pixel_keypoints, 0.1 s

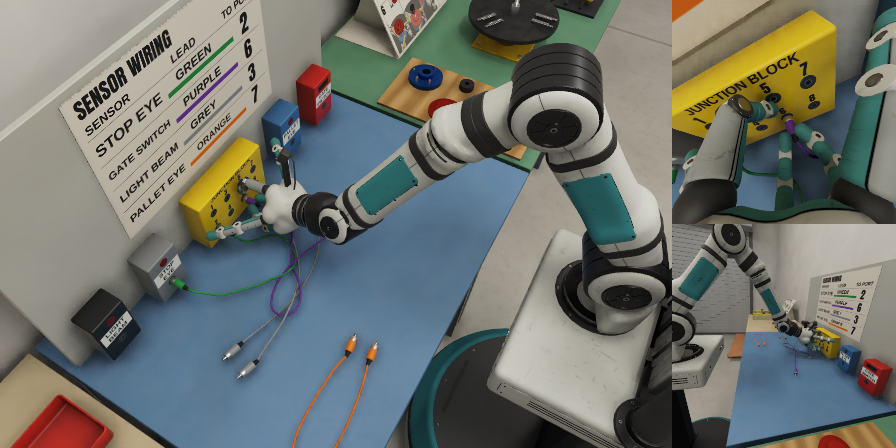R -168 -52 1129, -73 -17 66, 48 56 68, 30, tips 0 -24 146, 113 -37 129, 12 19 146, -12 19 146, -113 -37 129. Base. Camera 958, -1 -58 -82

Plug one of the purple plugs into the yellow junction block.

R453471499404444496421470501t500481504i500500499m491502496r509500495l500500500
